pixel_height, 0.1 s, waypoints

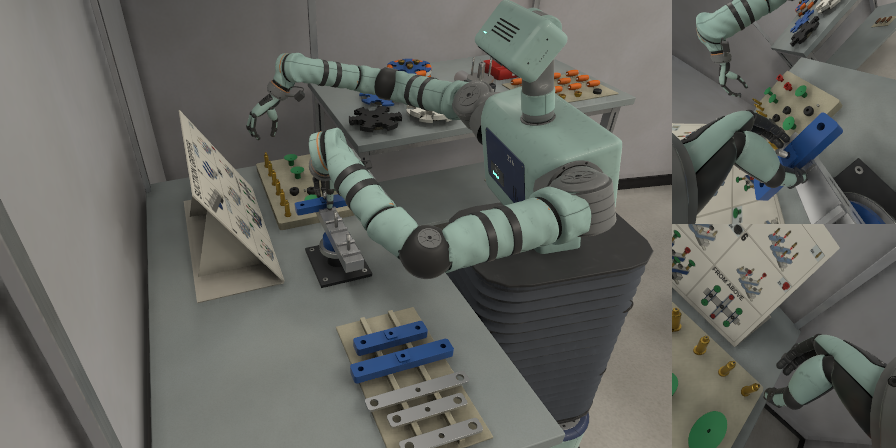R -223 646 1343, 0 100 0, -95 0 -30, 30, tips 13 18 104, 18 60 105, 4 61 105. L -43 646 999, 1 100 1, 30 0 -95, 43, tips 13 -11 105, 18 -67 106, 3 -67 106. Base. Camera 750, -2 58 81, 100 3 0

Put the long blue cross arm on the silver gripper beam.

R264134105500501500499t500500500i500500500m500500500 L325197104500499499499t500500500i500500500 B500499500
